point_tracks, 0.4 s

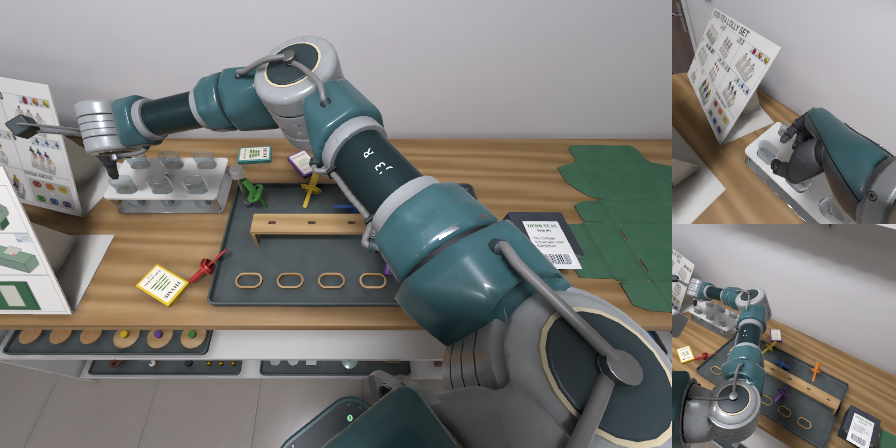R -468 -124 625, -41 54 73, -33 -84 43, 17, tips 15 25 125, 15 69 126, 6 44 74, -10 40 66, -21 39 59. Base. Head -34 54. Camera 1478, 0 -58 -82
0: (104.0, 118.9, 0.538)
1: (113.0, 171.0, 0.617)
2: (112.8, 157.8, 0.633)
3: (0.015, 0.025, 0.125)
4: (0.015, 0.069, 0.126)
5: (0.006, 0.044, 0.074)
6: (-0.010, 0.040, 0.066)
7: (-0.021, 0.039, 0.059)
base: (0.000, 0.000, 0.000)
head: (-0.601, 0.950)

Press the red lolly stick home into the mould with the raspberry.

0: (107.0, 125.6, 0.493)
1: (137.3, 180.8, 0.585)
2: (134.7, 167.5, 0.601)
3: (0.015, 0.025, 0.124)
5: (0.006, 0.043, 0.074)
